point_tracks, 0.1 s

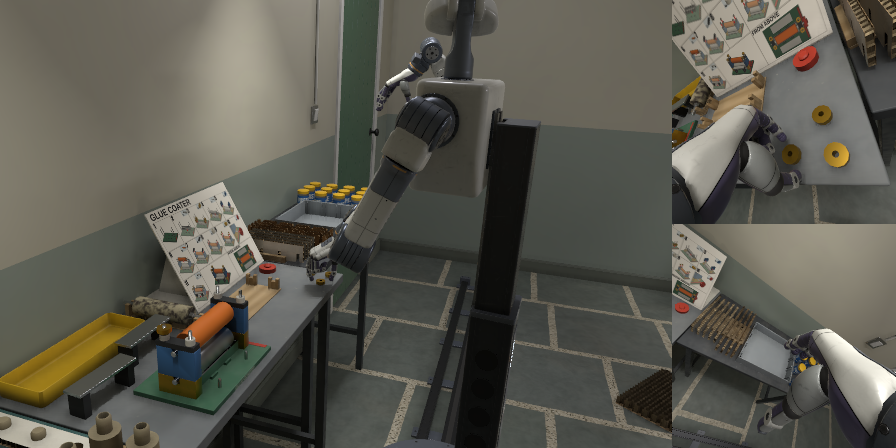R 202 -394 1882, -4 95 30, -91 -15 38, 96, tips 15 -12 123, 21 106 124, 4 106 125, -13 107 122, -28 104 102. L -46 165 1711, -4 95 30, 100 1 8, 29, tips 15 -16 124, 15 -76 125, 6 -43 74, -10 -41 66, -21 -39 59. Base. Camera 701, 4 -95 -30
0: (396.5, 71.4, 1.845)
1: (410.5, 109.0, 1.860)
2: (378.1, 106.5, 1.903)
3: (0.015, -0.012, 0.123)
4: (0.021, 0.106, 0.124)
5: (0.004, 0.106, 0.125)
6: (-0.013, 0.107, 0.122)
7: (-0.028, 0.104, 0.102)
10: (321.4, 239.6, 1.675)
11: (328.1, 276.1, 1.713)
12: (312.5, 276.0, 1.709)
13: (0.015, -0.016, 0.124)
14: (0.015, -0.076, 0.125)
15: (0.006, -0.043, 0.074)
16: (-0.010, -0.041, 0.066)
17: (-0.021, -0.039, 0.059)
base: (0.000, 0.000, 0.000)

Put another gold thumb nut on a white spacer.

10: (321.1, 241.3, 1.677)
11: (326.2, 277.7, 1.715)
12: (313.8, 277.6, 1.712)
13: (0.016, -0.027, 0.123)
14: (0.016, -0.066, 0.124)
15: (0.007, -0.043, 0.073)
17: (-0.021, -0.040, 0.058)
